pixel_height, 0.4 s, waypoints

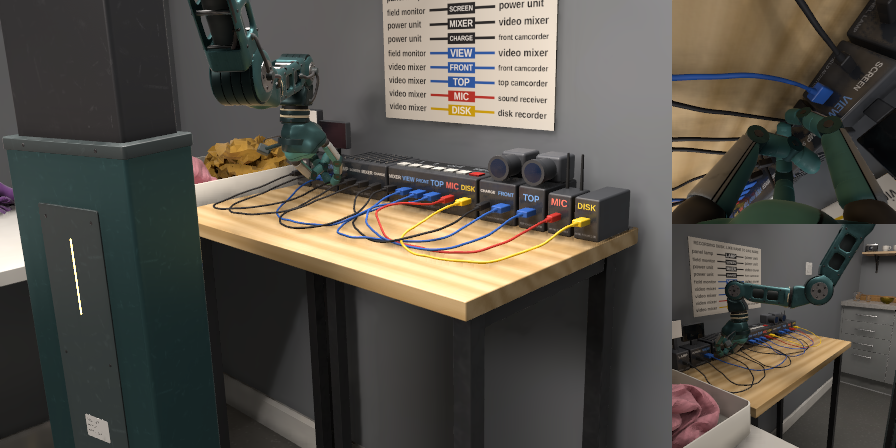R -31 318 1548, 41 83 37, 61 -56 56, 17, tips 0 29 104, 9 5 153, -9 5 153. Base. Camera 355, -1 26 97, 100 5 0

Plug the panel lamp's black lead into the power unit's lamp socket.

R331177042502501499499t500500500i500500501m501500500 B500500500
